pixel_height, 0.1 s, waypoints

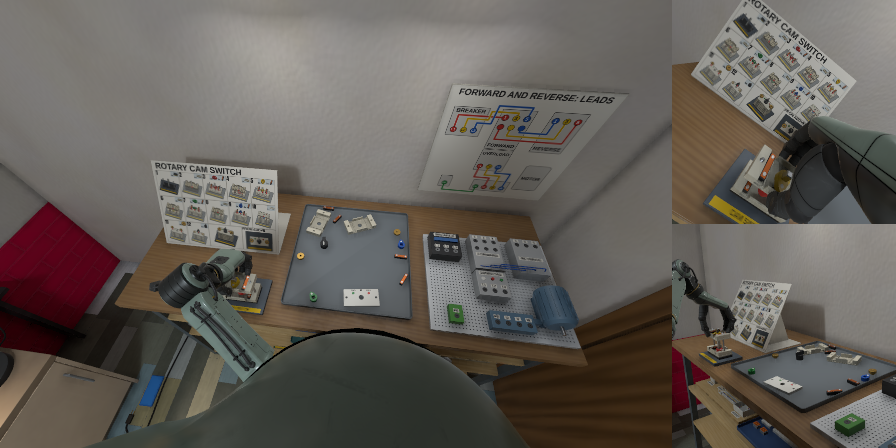R -303 737 362, 0 100 0, 14 0 99, 51, tips 19 23 148, 28 93 150, 5 94 150, -16 88 146. Base. Camera 833, 0 79 61, 100 0 0

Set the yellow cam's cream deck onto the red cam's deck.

R232280088500500500486t501515497i500491499m500496499r500500500 B501500500
